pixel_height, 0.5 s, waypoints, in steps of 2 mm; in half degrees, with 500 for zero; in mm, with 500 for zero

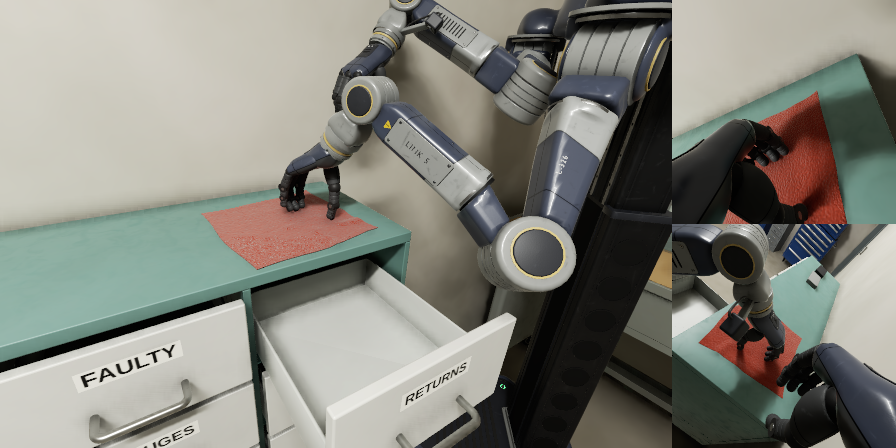R 59 94 736, 0 100 0, -79 0 -62, 35, tips 15 23 124, 21 72 125, 4 75 125, -12 76 122, -28 78 110. L -35 250 614, -1 100 0, 82 1 -57, 60, tips 15 -9 124, 21 -84 126, 4 -84 125, -12 -85 122, -28 -87 109. Camera 1285, 1 42 91, 100 -3 0

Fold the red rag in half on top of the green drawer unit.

R355134579500460501507t499495501i500503500m500501500r500500500l500500500 L301191535501515499489t500494500i500506500m500507500r500507500l500506500
